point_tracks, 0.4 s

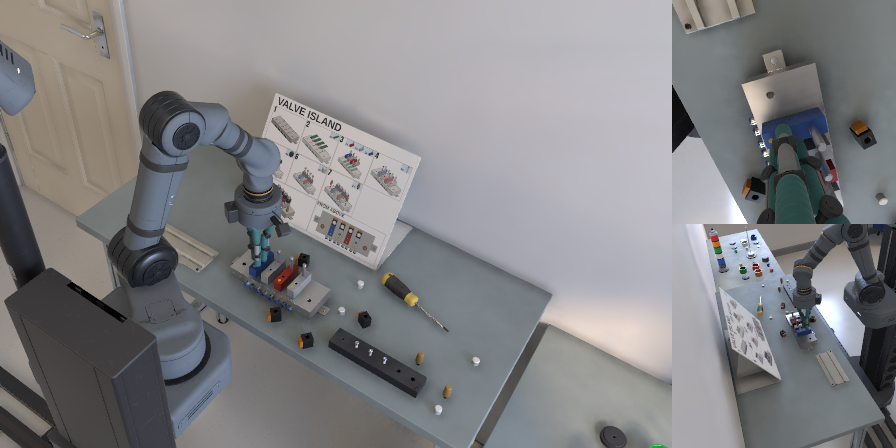R -179 78 1558, -7 72 69, 11 -68 72, 8. Base. Camera 2087, 7 -72 -69
0: (257.4, 219.1, 1.475)
1: (256.5, 260.9, 1.548)
2: (258.8, 252.2, 1.568)
base: (0.000, 0.000, 0.000)

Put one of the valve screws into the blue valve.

0: (257.4, 220.8, 1.478)
1: (256.6, 262.0, 1.552)
2: (258.7, 254.1, 1.570)
